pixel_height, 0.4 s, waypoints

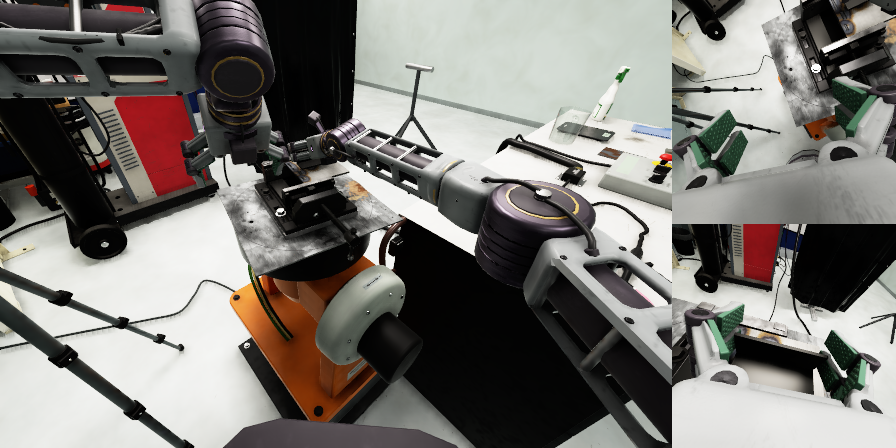R -77 340 790, -44 42 79, 87 0 49, 99. L -167 226 443, -28 82 50, 90 5 42, 112. Camera 473, 0 62 79, 100 0 0

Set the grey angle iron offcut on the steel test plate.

R309152120500500500490 L238167247500500500500
